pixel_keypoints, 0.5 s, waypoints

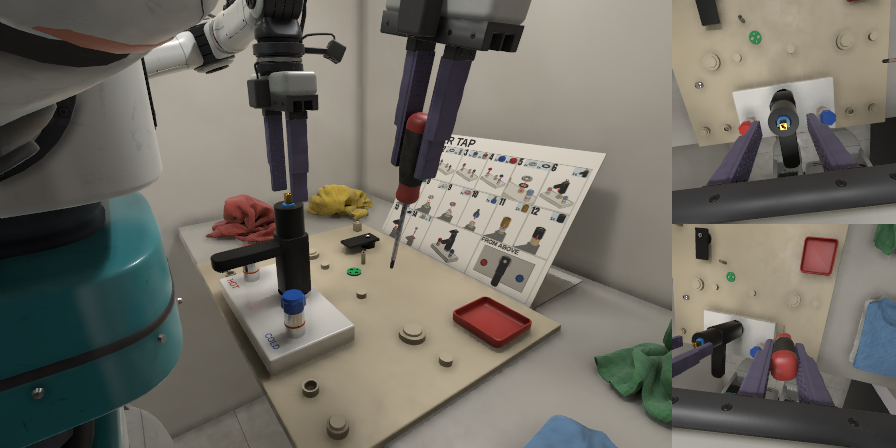R 87 -70 391, -9 85 52, 52 49 -70, 29. L -74 -56 552, 2 93 37, 53 30 -79, 64. Base. Camera 382, -2 -93 -36

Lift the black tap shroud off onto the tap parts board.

R604224500571399475583409526 L447369530464495529442473526 B500500500
